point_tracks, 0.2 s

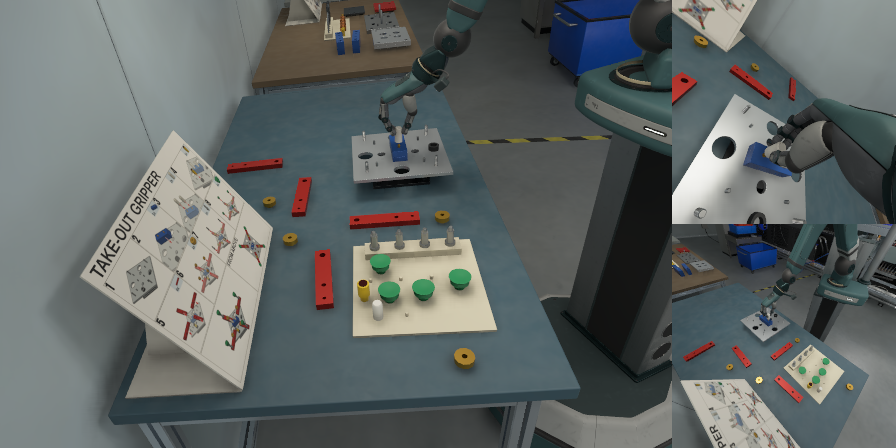R 147 -225 1127, 10 77 63, -95 -11 29, 10, tips 14 33 124, 23 57 125, 6 58 125. Base. Camera 642, -11 -80 -59
0: (396.1, 79.5, 1.051)
1: (403.5, 128.4, 1.122)
2: (391.2, 127.8, 1.131)
3: (0.014, 0.033, 0.124)
4: (0.023, 0.057, 0.125)
5: (0.006, 0.058, 0.125)
base: (0.000, 0.000, 0.000)

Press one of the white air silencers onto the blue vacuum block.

0: (396.3, 80.8, 1.053)
1: (401.7, 129.4, 1.126)
2: (393.4, 129.0, 1.132)
3: (0.015, 0.049, 0.119)
4: (0.023, 0.050, 0.123)
5: (0.005, 0.048, 0.120)
